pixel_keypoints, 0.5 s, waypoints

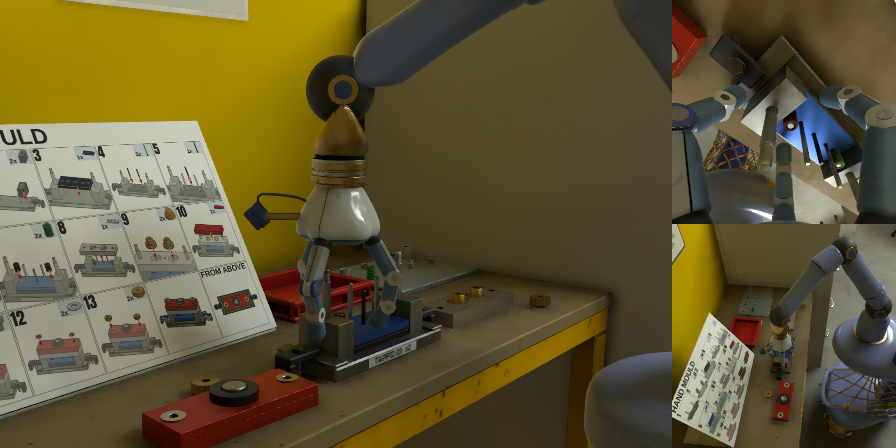R 1 104 853, -2 99 16, 44 -14 89, 75, tips 0 -47 146, 39 23 147, -38 22 146. Base. Camera 295, 1 -99 -16

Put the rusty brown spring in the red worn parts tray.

R501480500485649511513625490t500504500i485491501m515492501
